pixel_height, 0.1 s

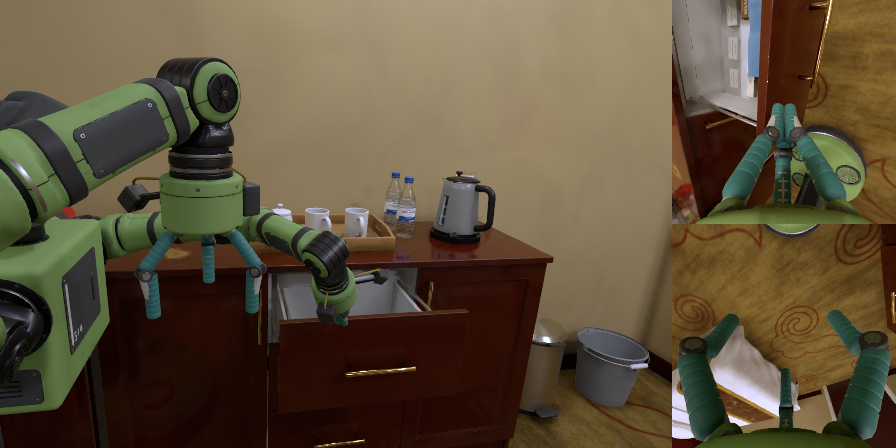R -136 220 442, 0 100 0, -22 0 98, 102. L 34 430 817, 17 82 55, 71 28 -65, 2. Camera 659, 1 26 96, 100 -5 0

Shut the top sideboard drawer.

R205302439 L338337176500500500498
